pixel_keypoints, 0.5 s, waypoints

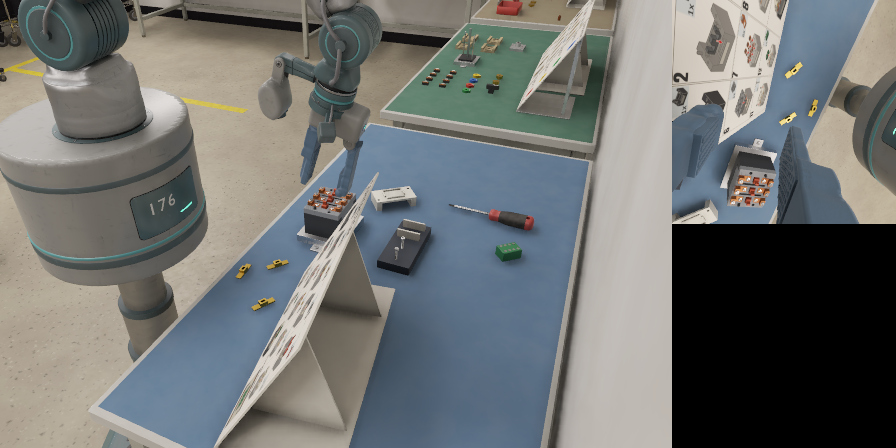R -43 -82 912, -26 73 64, -91 -41 10, 50. Base. Camera 732, -2 -82 -57

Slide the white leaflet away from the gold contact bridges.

R531335295513455316470415304 B500500500
